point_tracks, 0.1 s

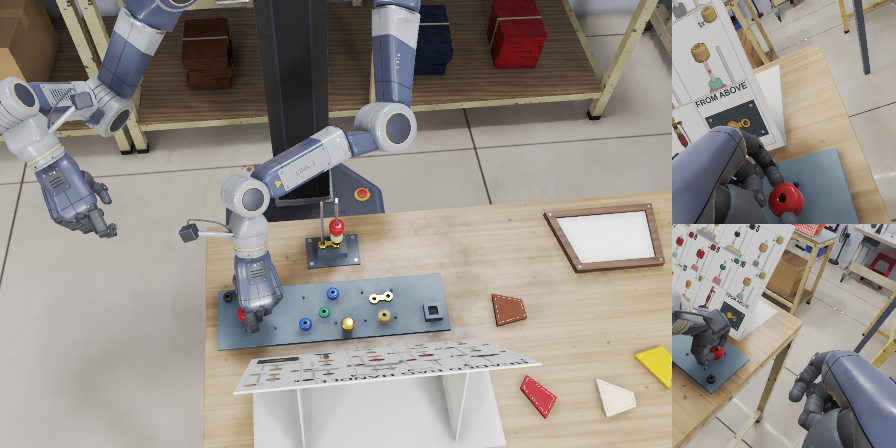R -378 -12 1085, 32 42 85, 35 78 -52, 27, tips 16 18 107, 16 76 107, 6 44 74, -10 40 66, -21 39 59. L -165 167 1176, -18 60 78, -35 -78 52, 13, tips 17 -27 107, 18 -66 108, 6 -43 66, -10 -41 59, -21 -40 53. Base. Camera 1101, 0 -55 -83
0: (63.6, 182.6, 0.983)
1: (109.7, 205.2, 1.097)
2: (114.5, 226.9, 1.073)
3: (0.016, 0.018, 0.107)
4: (0.016, 0.076, 0.107)
5: (0.006, 0.044, 0.074)
6: (-0.010, 0.040, 0.066)
7: (-0.021, 0.039, 0.059)
10: (250.3, 279.3, 1.082)
11: (242.8, 306.3, 1.185)
12: (247.7, 321.5, 1.168)
13: (0.017, -0.027, 0.107)
14: (0.018, -0.066, 0.108)
15: (0.006, -0.043, 0.066)
16: (-0.010, -0.041, 0.059)
17: (-0.021, -0.040, 0.053)
base: (0.000, 0.000, 0.000)

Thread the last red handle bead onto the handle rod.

0: (63.6, 182.4, 0.983)
1: (109.7, 205.0, 1.097)
2: (114.5, 226.8, 1.073)
5: (0.006, 0.043, 0.074)
7: (-0.021, 0.039, 0.058)
10: (256.6, 262.8, 1.059)
11: (249.5, 294.7, 1.158)
12: (252.7, 304.0, 1.148)
13: (0.017, -0.029, 0.105)
14: (0.018, -0.061, 0.106)
15: (0.006, -0.044, 0.065)
16: (-0.010, -0.041, 0.058)
